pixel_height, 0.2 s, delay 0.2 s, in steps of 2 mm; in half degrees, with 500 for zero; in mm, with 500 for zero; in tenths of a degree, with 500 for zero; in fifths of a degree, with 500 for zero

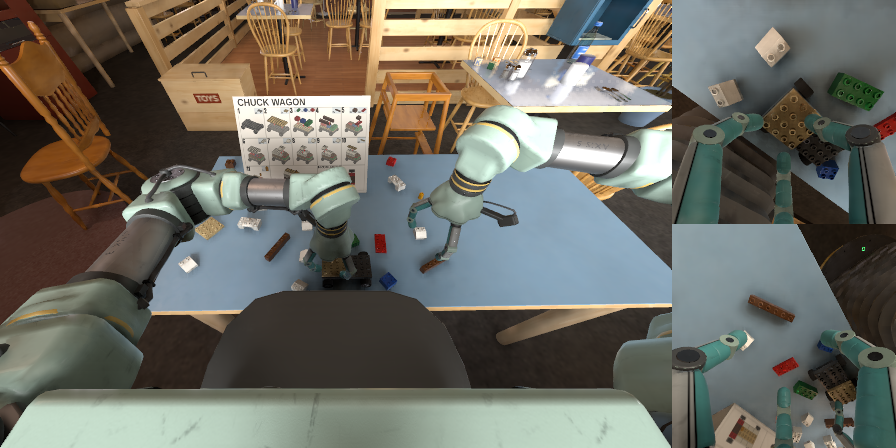R 230 420 299, 0 100 0, -91 0 -41, 93, tips 0 -54 146, 47 27 146, -48 27 147. L -9 494 263, 0 100 0, 24 0 97, 54, tips 0 35 147, 30 -18 146, -30 -18 147. Base. Head 0 52. Camera 1280, 0 79 62, 100 0 0

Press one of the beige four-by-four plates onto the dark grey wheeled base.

Rt500500501i500500500m500500500 L333261393500500500485t500491500i493503500m507504500 B500500500 E501500
